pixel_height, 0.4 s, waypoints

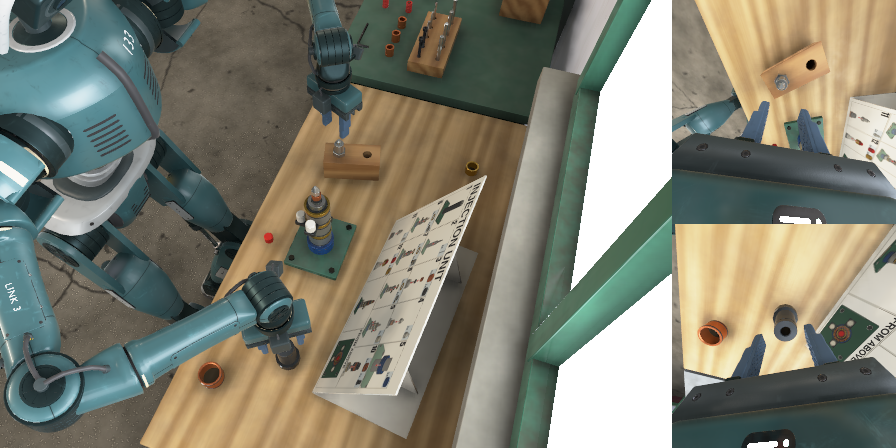R -120 936 310, 0 100 0, 97 0 26, 55. L -20 857 755, 0 100 0, 70 0 -71, 41. Base. Camera 1032, -2 86 51, 100 2 0

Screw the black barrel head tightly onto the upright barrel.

R281341096 L338131135 B500500500
